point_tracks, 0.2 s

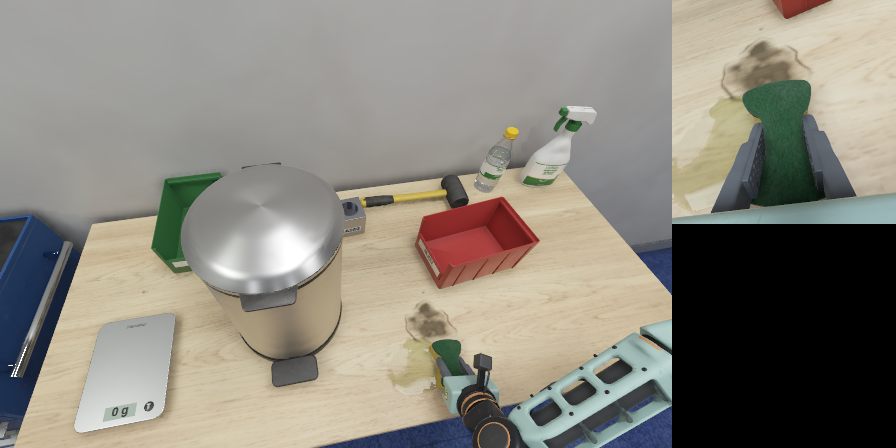R 245 295 700, -4 -20 98, 100 -3 3, 33. Camera 749, 0 -60 -80
0: (472.4, 398.5, 0.583)
1: (435.2, 358.6, 0.699)
2: (459.0, 357.5, 0.701)

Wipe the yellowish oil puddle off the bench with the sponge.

0: (467.2, 381.0, 0.602)
1: (432.8, 345.1, 0.719)
2: (455.2, 344.2, 0.721)
